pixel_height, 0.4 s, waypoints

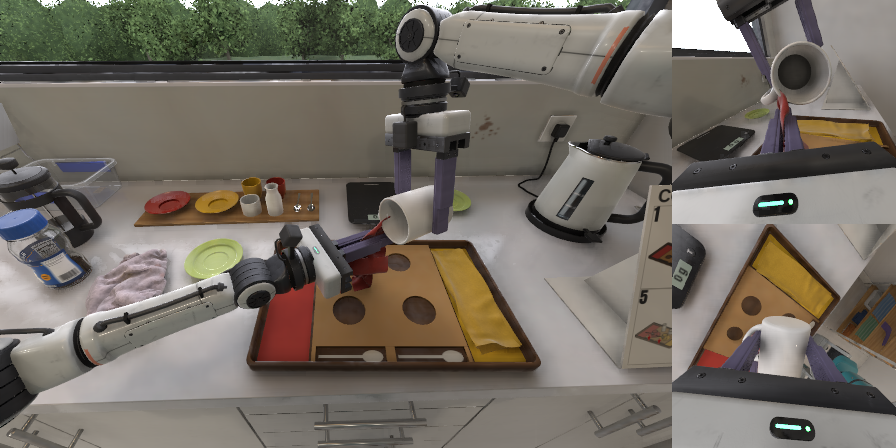R 145 275 359, 11 96 -25, 44 -27 -86, 76. L 102 330 376, 89 2 46, 46 0 -89, 4. Base. Head -3 39. Camera 465, 0 63 78, 100 0 0

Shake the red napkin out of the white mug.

R420214193500500501461 L385239124500500500497 B500500500
